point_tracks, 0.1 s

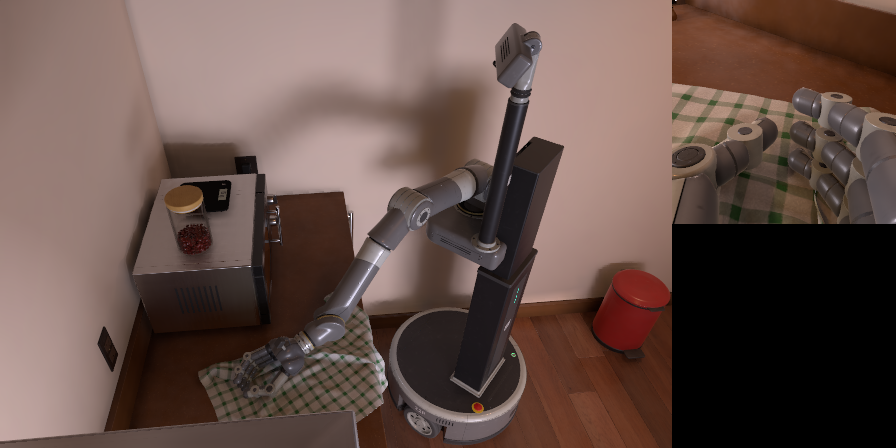R -239 437 1372, -79 57 -20, -57 -58 58, 10, tips 0 -18 176, 30 16 178, 0 15 178, -30 16 178. Camera 2166, -1 -77 -64
0: (282.8, 356.9, 1.397)
1: (249.2, 389.0, 1.364)
2: (244.1, 380.5, 1.381)
3: (0.000, -0.018, 0.176)
4: (0.030, 0.016, 0.178)
5: (0.000, 0.015, 0.178)
6: (-0.030, 0.016, 0.178)

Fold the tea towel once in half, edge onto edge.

0: (281.9, 357.3, 1.398)
1: (248.3, 389.3, 1.364)
2: (243.3, 381.0, 1.382)
5: (0.000, 0.016, 0.177)
